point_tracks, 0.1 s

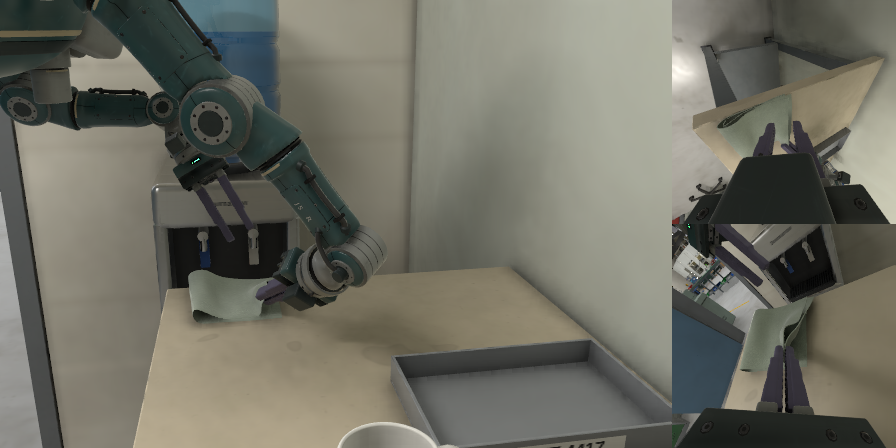R -100 104 930, -55 29 79, 78 53 34, 3. L -161 8 1045, 52 85 -7, 85 -52 4, 26. Camera 409, 0 -96 -30
0: (308.6, 275.7, 0.836)
1: (260.1, 290.5, 0.926)
2: (272.7, 298.1, 0.934)
10: (199.9, 165.9, 1.053)
11: (248.8, 220.4, 1.046)
12: (225.0, 234.8, 1.045)

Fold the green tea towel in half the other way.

0: (308.1, 275.6, 0.835)
1: (256.8, 289.0, 0.923)
2: (275.7, 300.1, 0.935)
10: (199.8, 166.0, 1.053)
11: (248.7, 220.5, 1.046)
12: (224.8, 234.9, 1.045)
